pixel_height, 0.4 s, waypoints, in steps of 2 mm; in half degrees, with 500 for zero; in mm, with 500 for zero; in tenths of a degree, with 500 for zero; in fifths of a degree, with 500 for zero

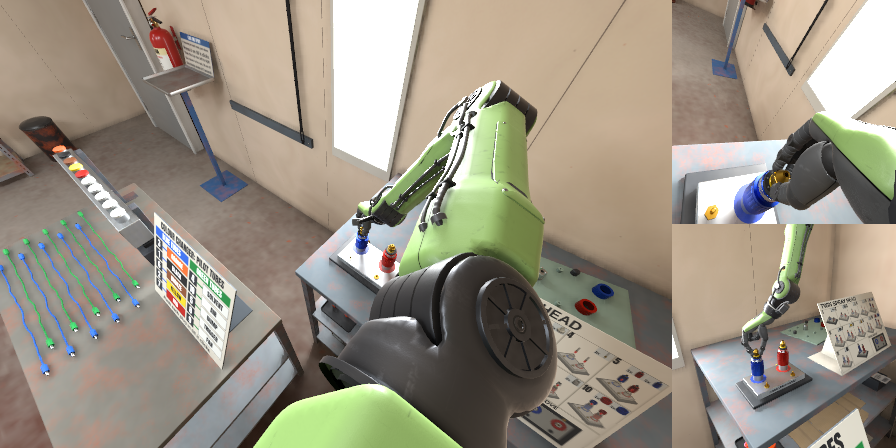R 89 658 534, -4 100 -1, -17 0 98, 12, tips 15 33 125, 24 59 125, 6 60 125, -10 41 63. Base. Head -52 50. Camera 1643, 0 77 64, 100 0 0

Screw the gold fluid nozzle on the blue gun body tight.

R363228492500507504488t501506499i499498500m500497499r500500500 B500500500
